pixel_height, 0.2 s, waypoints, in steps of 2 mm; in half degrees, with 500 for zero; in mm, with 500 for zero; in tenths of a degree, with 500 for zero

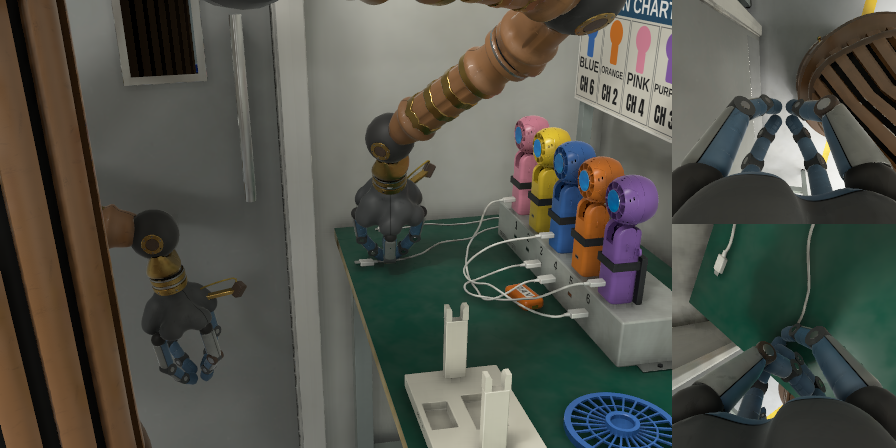R 81 568 1229, 1 92 40, -2 40 -92, 0, tips 0 35 114, 9 -1 178, -1 -7 139, -10 1 178. L -276 716 1074, 13 99 9, 82 -6 -57, 16, tips 0 18 179, 18 0 178, 0 -18 179, -17 0 178. Base. Camera 1386, -1 38 93, 100 4 0

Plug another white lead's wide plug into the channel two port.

R393261407499500500500t500499506i500501500m501494491r497500502 L197368335500500500499t500500500i500500500m500500500r500500500 B500500500
